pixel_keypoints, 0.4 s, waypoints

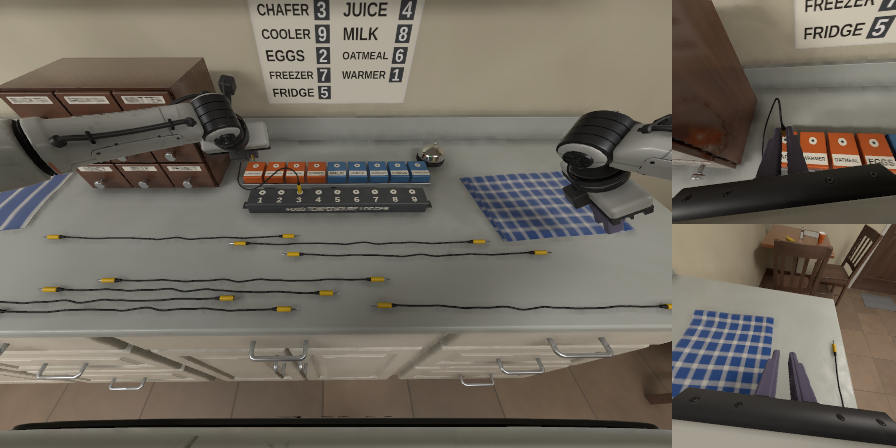R 547 -4 478, 71 44 55, 2 77 -64, 17. L -226 -190 637, -13 -9 99, 98 -14 12, 9. Base. Head 0 50. Camera 450, 0 -64 -77

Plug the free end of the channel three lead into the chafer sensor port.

R764449499 L404380507420395505412397507 B500500500
